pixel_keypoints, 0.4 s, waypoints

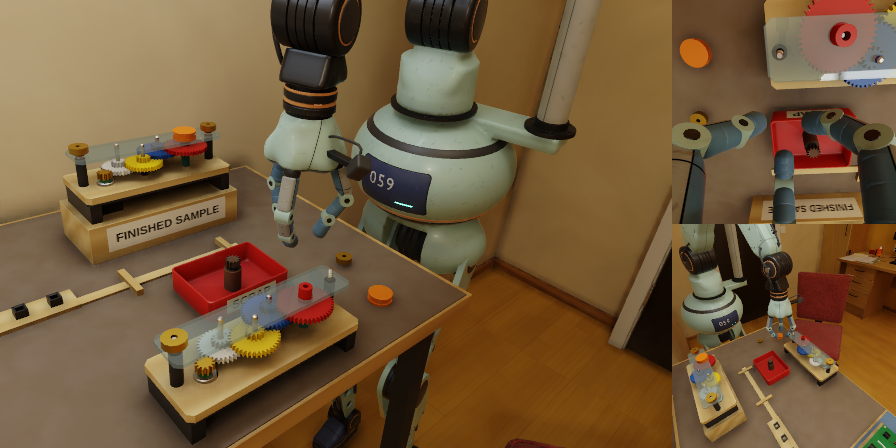R -46 4 664, -10 87 47, -98 0 -22, 34, tips 0 -25 146, 22 13 146, -22 13 147. Base. Camera 452, 10 -87 -48

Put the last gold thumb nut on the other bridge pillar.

R501391632503498641482520604t500500500i500500500m500500500 B500500500
